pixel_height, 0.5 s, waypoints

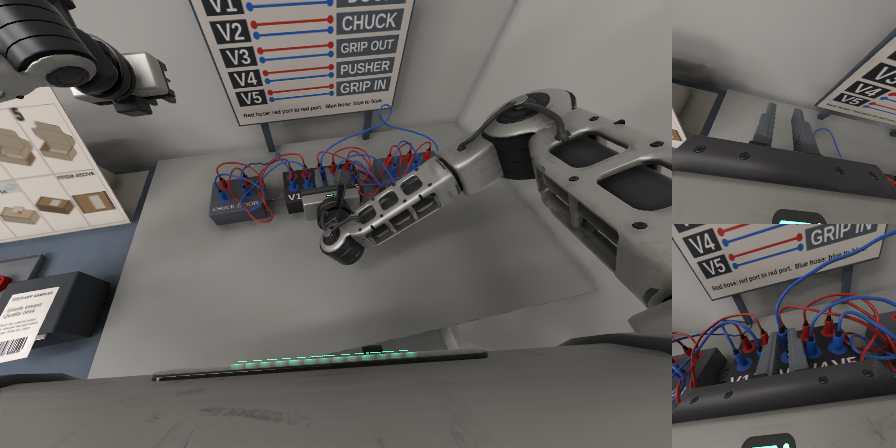R -31 379 380, -20 17 96, 98 0 20, 12. L -330 225 426, -18 64 74, 97 0 23, 23. Base. Head -3 57. Camera 464, 0 84 54, 100 0 0

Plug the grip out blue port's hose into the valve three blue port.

R321177075500500500489 L159096239 B500500500 E500499
